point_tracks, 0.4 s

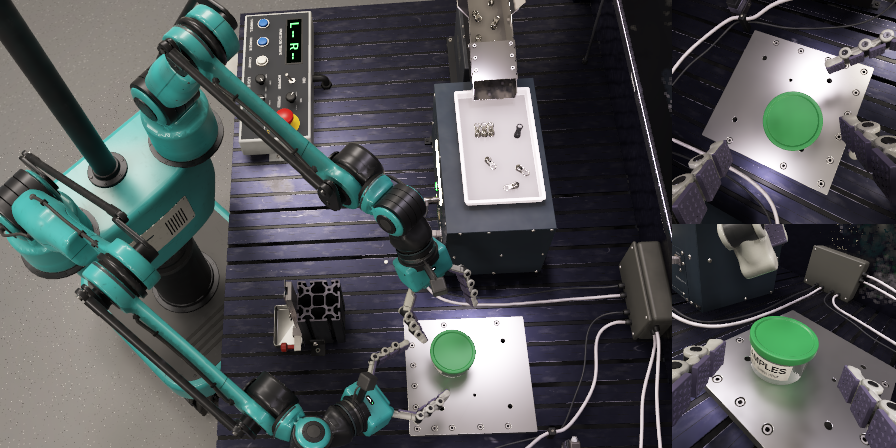R 162 266 1407, 80 -38 48, 58 70 -41, 104. L 196 167 1369, 37 74 56, -81 55 -19, 100. Camera 1463, -8 -45 -89
0: (372.9, 401.0, 1.350)
1: (402.8, 343.0, 1.432)
2: (445.3, 396.1, 1.381)
10: (424.7, 269.5, 1.302)
11: (418.7, 336.8, 1.357)
12: (471.8, 298.1, 1.380)

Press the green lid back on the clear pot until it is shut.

0: (368.3, 400.8, 1.325)
1: (398.9, 341.7, 1.408)
2: (442.1, 395.6, 1.357)
10: (420.1, 254.5, 1.287)
11: (414.3, 323.3, 1.343)
12: (468.1, 284.4, 1.365)
